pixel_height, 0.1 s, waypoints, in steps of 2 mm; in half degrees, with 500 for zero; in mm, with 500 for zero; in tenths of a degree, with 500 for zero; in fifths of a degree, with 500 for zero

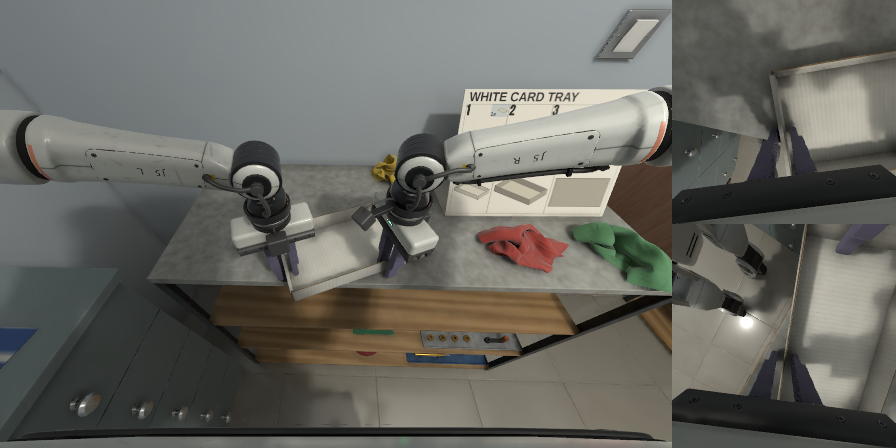R 111 435 264, 0 100 0, -35 0 94, 25. L -106 441 255, -1 100 0, 94 1 34, 22. Base. Head 0 49. Camera 1351, 0 75 66, 100 0 0

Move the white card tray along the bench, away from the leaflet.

R386265457500501500500 L286268458501500498500 B500500500 E501500
